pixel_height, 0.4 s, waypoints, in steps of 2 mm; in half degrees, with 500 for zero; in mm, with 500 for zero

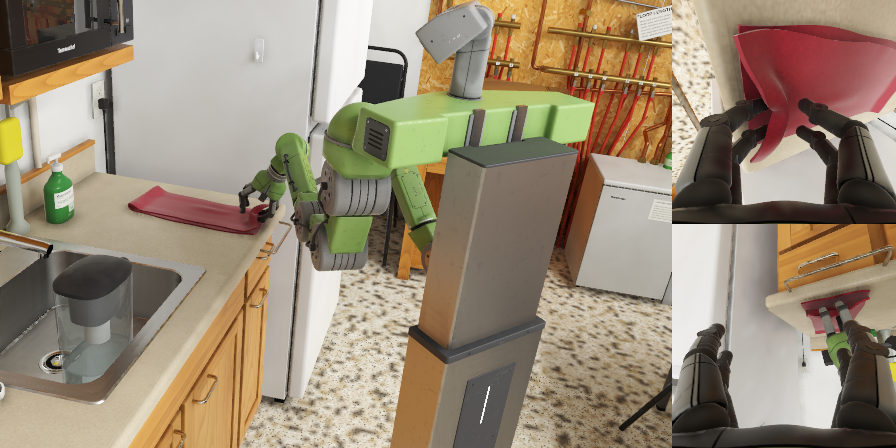R 44 688 1773, -65 61 45, -57 0 -82, 126, tips 18 -74 147, 18 74 147, -18 74 147, -18 -74 147. L -163 782 1760, -41 87 28, -88 -46 10, 30, tips 18 23 146, 18 -23 146, -18 -23 146, -18 23 147. Camera 1709, 4 41 91, 100 -10 0

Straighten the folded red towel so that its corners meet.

R326184511t500500500i500500500m500499500r500501500 L254208467500500500499i500500500m500500500r500501500
